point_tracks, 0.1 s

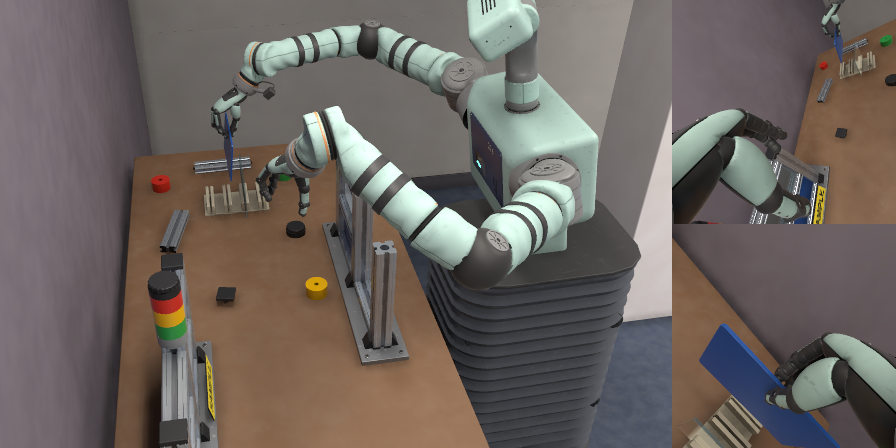R -264 -222 1857, -1 81 58, -96 15 -22, 0, tips 13 32 105, 18 44 104, 2 43 103. L -81 -40 1288, 2 76 65, 81 37 -45, 63, tips 5 -4 104, 18 -84 106, 3 -75 106. Base. Camera 1142, 0 -81 -58
0: (223.0, 87.0, 1.787)
1: (231.1, 131.5, 1.859)
2: (222.9, 132.6, 1.855)
3: (0.013, 0.032, 0.105)
4: (0.018, 0.044, 0.104)
5: (0.002, 0.043, 0.103)
10: (283.0, 140.7, 1.209)
11: (306.6, 208.3, 1.269)
12: (268.5, 190.7, 1.306)
13: (0.005, -0.004, 0.104)
14: (0.018, -0.084, 0.106)
15: (0.003, -0.075, 0.106)
base: (0.000, 0.000, 0.000)

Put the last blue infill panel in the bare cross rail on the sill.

0: (228.0, 78.9, 1.729)
1: (236.1, 125.2, 1.801)
2: (227.7, 126.3, 1.796)
3: (0.014, 0.049, 0.098)
4: (0.017, 0.037, 0.101)
5: (0.004, 0.037, 0.099)
10: (283.2, 140.7, 1.209)
11: (306.6, 208.2, 1.269)
12: (268.5, 190.6, 1.306)
13: (0.005, -0.004, 0.103)
14: (0.019, -0.085, 0.106)
